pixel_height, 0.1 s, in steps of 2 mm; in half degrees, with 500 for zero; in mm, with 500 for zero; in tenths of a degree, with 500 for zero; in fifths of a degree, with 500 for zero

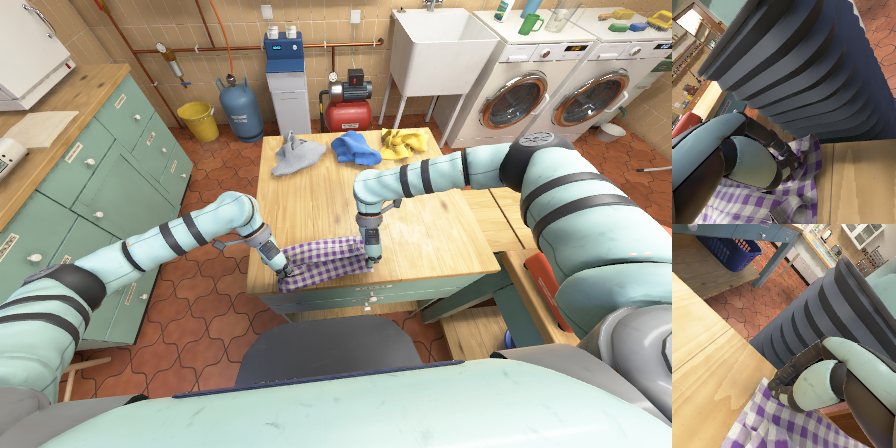R 99 571 245, 0 100 -2, 4 -2 -100, 0, tips 11 40 102, 18 43 105, 3 43 104. L -141 572 206, 4 100 -3, -75 5 66, 0, tips 16 -42 101, 18 -49 106, 4 -35 100. Base. Head -6 54. Camera 1425, 1 85 53, 100 -1 0

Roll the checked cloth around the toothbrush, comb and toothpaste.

R369257426499500500504t501492502i500504500m500503501 L280271427t502476484i498527486m500500500
